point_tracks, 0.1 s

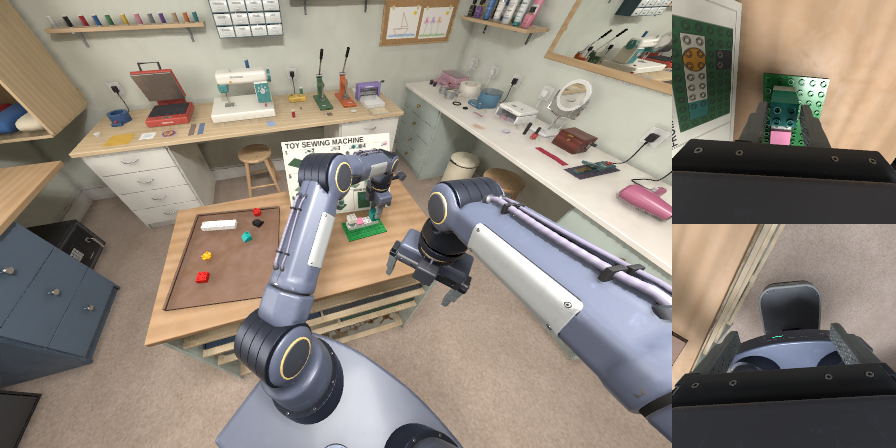R 168 123 462, 0 66 75, 82 43 -38, 110. L 153 -49 876, 0 66 75, 32 71 -63, 39. Base. Camera 691, 0 -66 -75
0: (436.1, 249.0, 0.372)
1: (387.7, 266.7, 0.487)
2: (448.3, 299.9, 0.438)
10: (378.6, 186.5, 0.787)
11: (377.4, 215.7, 0.858)
12: (371.0, 205.6, 0.895)
base: (0.000, 0.000, 0.000)

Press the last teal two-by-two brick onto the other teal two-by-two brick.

0: (436.0, 249.1, 0.372)
1: (387.7, 266.8, 0.487)
2: (448.3, 300.0, 0.438)
10: (378.6, 186.4, 0.787)
11: (377.7, 216.2, 0.856)
12: (370.6, 204.9, 0.897)
